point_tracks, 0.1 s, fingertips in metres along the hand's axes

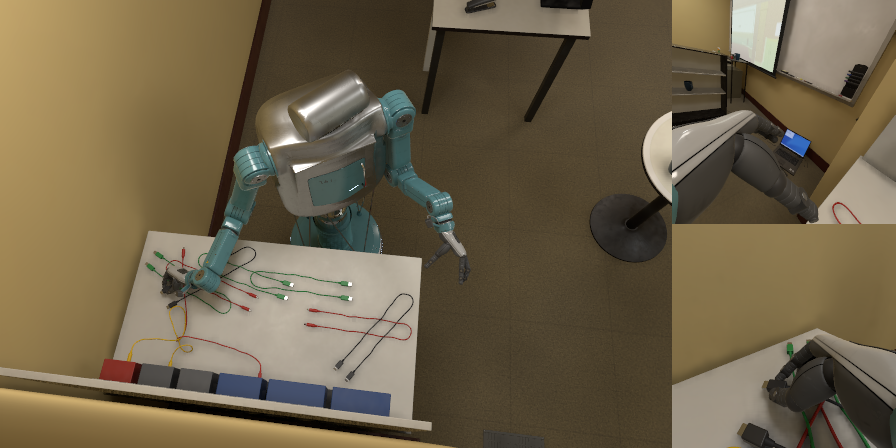R -606 230 1828, -57 63 53, -53 -77 34, 2, tips 15 34 124, 18 58 126, 6 44 72. L 348 157 1638, -35 90 27, -89 -41 21, 96, tips 15 12 123, 21 -106 124, 4 -106 125. Base. Camera 1781, -4 -38 -92
0: (179.5, 267.8, 1.764)
1: (167.2, 289.7, 1.824)
2: (164.6, 284.7, 1.832)
3 thumb: (0.015, 0.034, 0.124)
4 index: (0.018, 0.058, 0.126)
5 middle: (0.006, 0.044, 0.072)
10: (458.8, 238.6, 1.605)
11: (426.7, 264.2, 1.650)
12: (460.4, 279.6, 1.626)
13 thumb: (0.015, 0.012, 0.123)
14 index: (0.021, -0.106, 0.124)
15 middle: (0.004, -0.106, 0.125)
base: (0.000, 0.000, 0.000)

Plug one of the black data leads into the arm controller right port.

0: (178.8, 267.5, 1.721)
1: (167.8, 291.5, 1.780)
2: (164.9, 287.2, 1.786)
3 thumb: (0.018, 0.054, 0.116)
4 index: (0.019, 0.038, 0.117)
5 middle: (0.006, 0.044, 0.069)
10: (458.9, 238.5, 1.605)
11: (426.8, 264.1, 1.650)
12: (460.5, 279.4, 1.626)
